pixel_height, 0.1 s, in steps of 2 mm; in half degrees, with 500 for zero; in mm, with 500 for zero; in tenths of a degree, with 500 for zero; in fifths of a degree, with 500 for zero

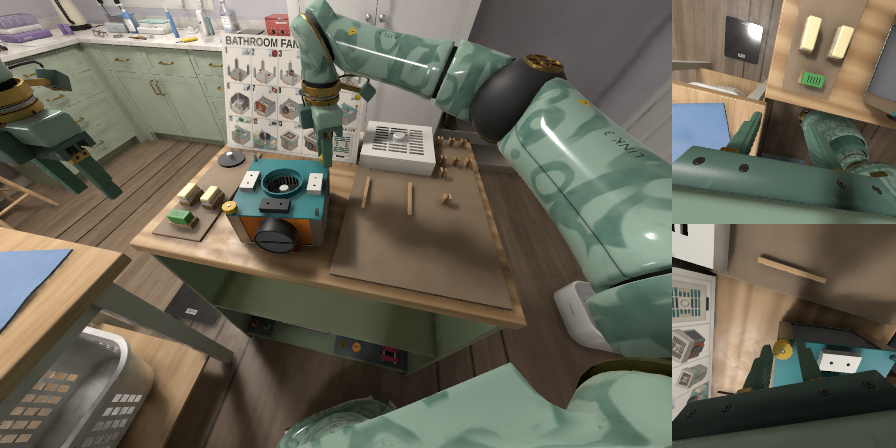R -25 290 440, 0 100 0, 29 0 -96, 32. L -405 248 286, 0 100 0, 98 0 -19, 60. Base. Head -17 50. Camera 1262, 0 77 64, 100 0 0

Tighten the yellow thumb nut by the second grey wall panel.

R324156486500451500500 L092187507 B500500500
